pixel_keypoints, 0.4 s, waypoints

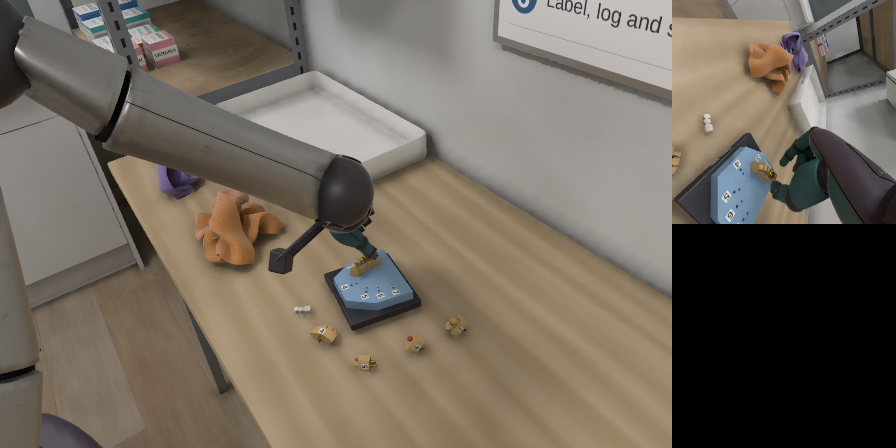R 41 32 825, 50 53 68, -49 -48 73, 12, tips 15 28 124, 15 66 125, 6 43 74, -10 40 66, -21 39 60. Camera 604, -12 -79 -60

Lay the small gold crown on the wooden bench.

R486478514534553511522534514t499500500i499500500m500500499r500500500l500499499
